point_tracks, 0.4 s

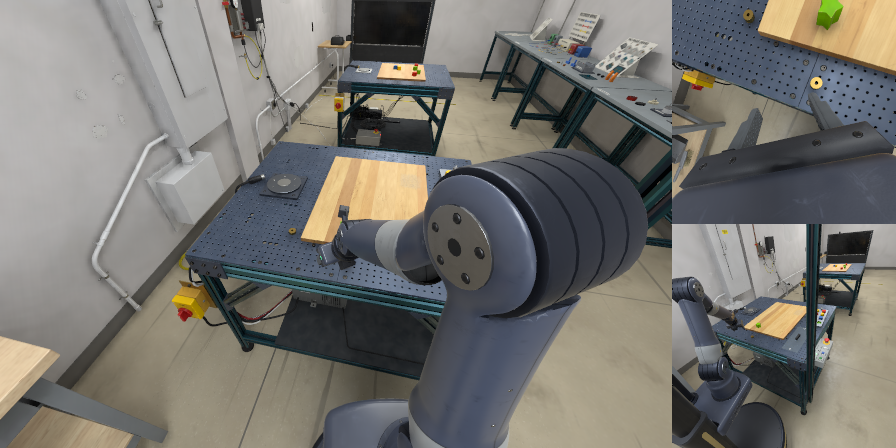R -7 89 713, -22 28 93, 91 -27 30, 69. Base. Head 0 43. Camera 691, 0 -73 -68
0: (343.5, 246.9, 0.601)
1: (317.3, 260.4, 0.699)
2: (346.8, 250.4, 0.726)
base: (0.000, 0.000, 0.000)
head: (0.001, 0.750)

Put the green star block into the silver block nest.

0: (343.3, 246.8, 0.601)
1: (317.2, 260.4, 0.700)
2: (346.7, 250.3, 0.727)
base: (0.034, 0.046, -0.101)
